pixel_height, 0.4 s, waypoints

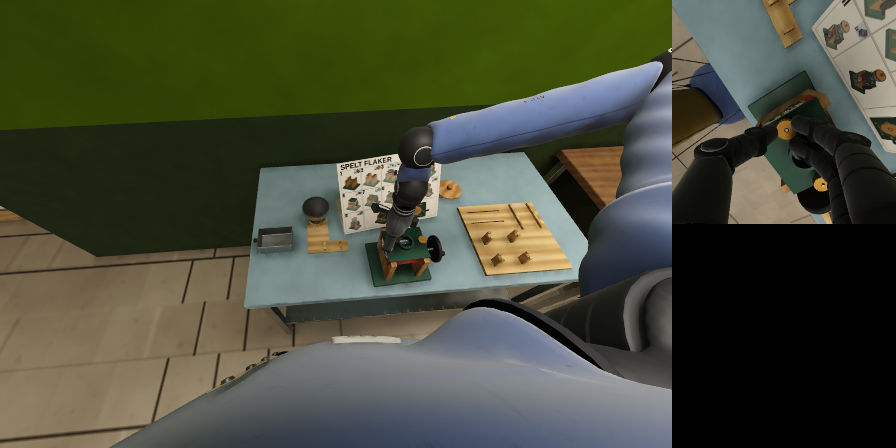R 178 714 394, 0 100 -1, 47 0 88, 14, tips 0 -19 177, 15 18 178, -15 18 178. Base. Camera 894, 0 84 54, 100 0 0

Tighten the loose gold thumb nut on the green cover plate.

R390240178500511500499t500500501i500500499m500500500 B500500500
